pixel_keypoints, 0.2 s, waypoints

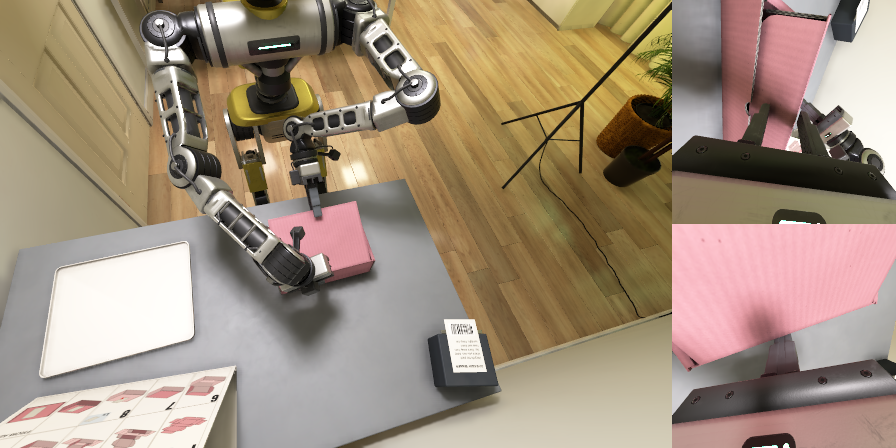R -41 139 752, 26 31 91, 91 -38 -13, 0. L -52 -33 784, 19 97 18, 23 13 -96, 40. Base. Camera 801, 6 -48 -87

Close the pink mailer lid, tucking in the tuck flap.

R465568502479583503486578503 L469413512481482505477479514 B500500500
